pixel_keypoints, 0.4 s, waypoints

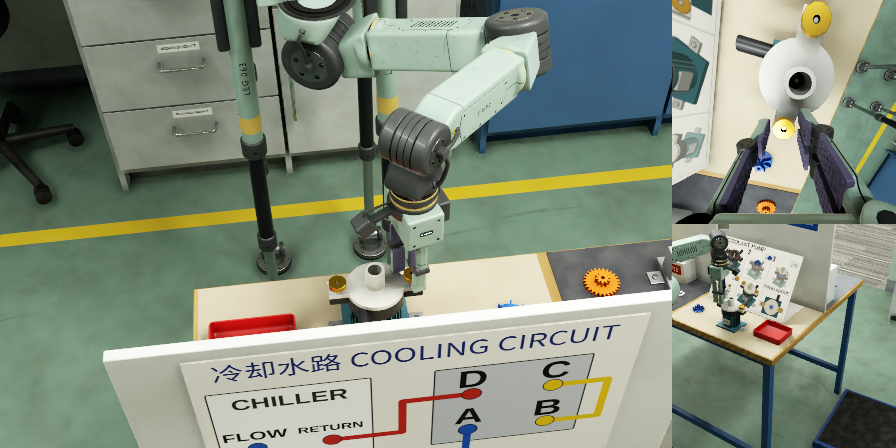R 109 65 1285, 5 68 73, -35 -68 65, 33. Camera 1115, -5 -68 -73

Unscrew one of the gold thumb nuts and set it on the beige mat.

R576482500566587502583549498
